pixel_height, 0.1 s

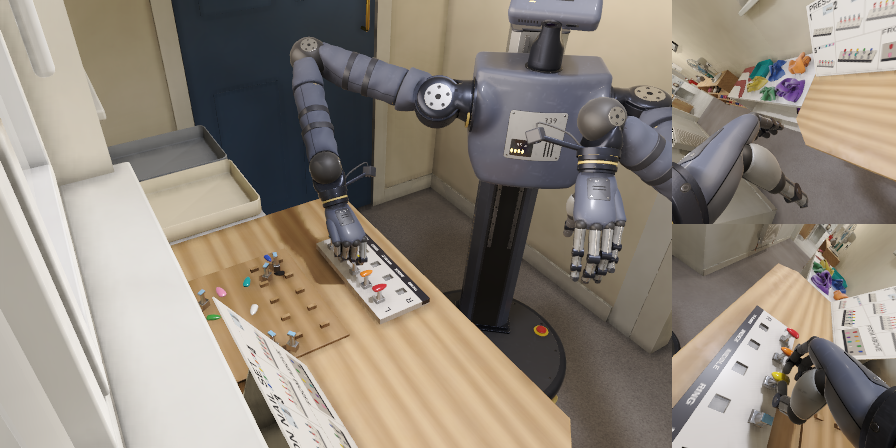R 24 817 967, 0 100 -1, 43 -1 -90, 4, tips 18 32 107, 18 59 108, 7 45 64, -10 42 57, -22 41 52. L 391 597 720, 0 100 0, 18 0 98, 96, tips 15 12 123, 21 -106 124, 4 -106 125, -13 -107 122, -28 -104 102. Base. Camera 873, -1 59 81, 100 2 0

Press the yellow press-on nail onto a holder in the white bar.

R352259056500499501496t500503498i501496498m500500500r500500500l500500500 L573251276
